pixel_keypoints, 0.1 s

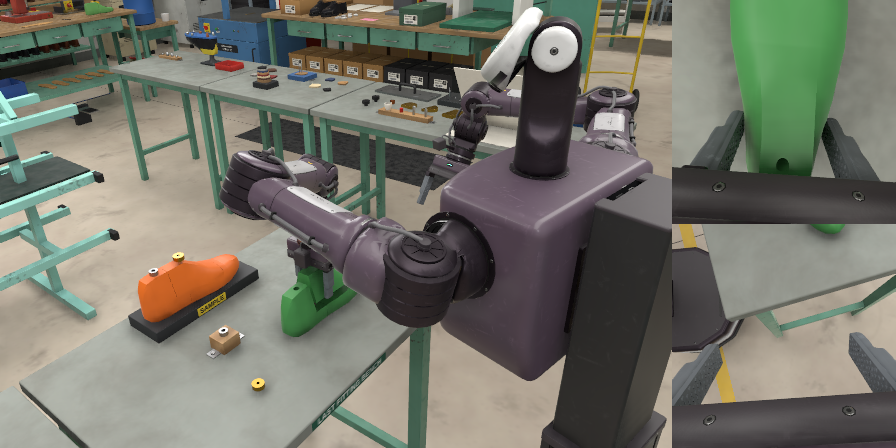R 259 -42 1423, -34 93 15, -64 -34 69, 110. L -47 143 1295, 5 87 48, 79 26 -55, 67. Base. Camera 820, -5 -87 -48

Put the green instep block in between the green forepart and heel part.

R619406500 L475526502490601505467587498 B500500500
